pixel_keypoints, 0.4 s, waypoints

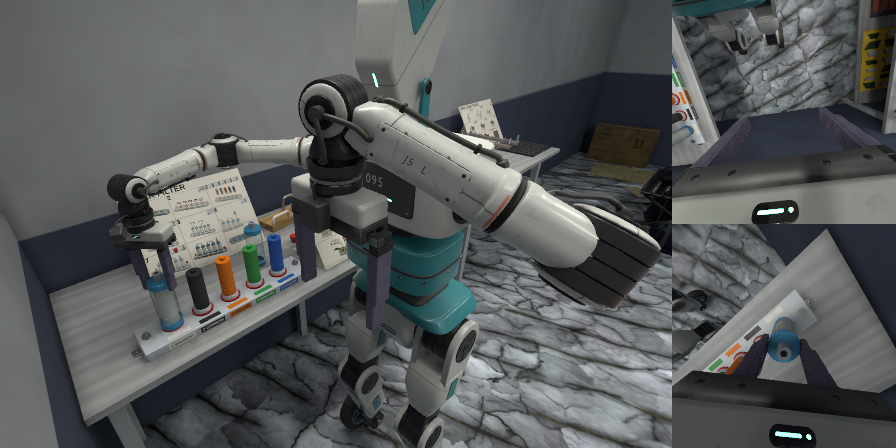R -445 151 890, 3 88 48, -99 -3 11, 56. L 4 99 507, 2 88 48, 67 34 -66, 128. Base. Camera 1516, -2 -88 -48

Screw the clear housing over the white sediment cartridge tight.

R311527501341589499307586502 L500491500 B500500500
